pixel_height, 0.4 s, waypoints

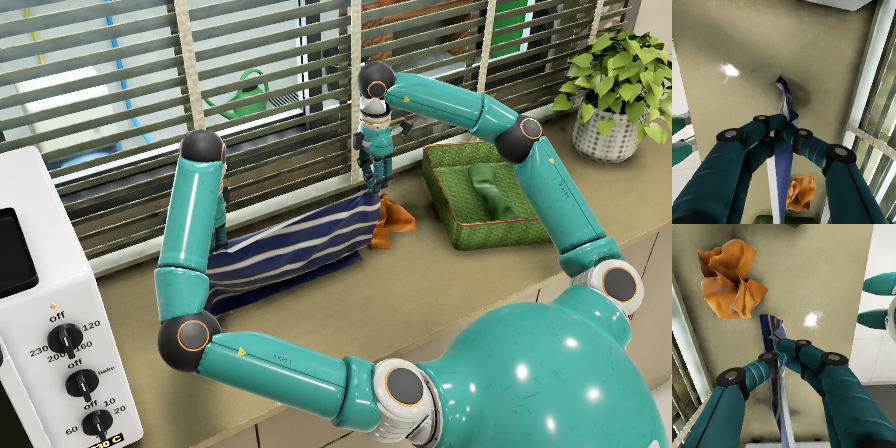R 66 812 1155, -1 100 0, 51 0 -86, 0, tips 0 -3 145, 12 1 145, -12 8 147. L -246 811 965, -11 98 17, -50 -21 84, 0, tips 0 5 144, 12 -5 146, -12 1 145. Base. Camera 1055, -1 62 78, 100 1 0

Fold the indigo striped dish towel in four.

R385210210500500500500t500510495i500496498m500489495 L222274210493500496500t500492496i500508496m500504498 B500500500
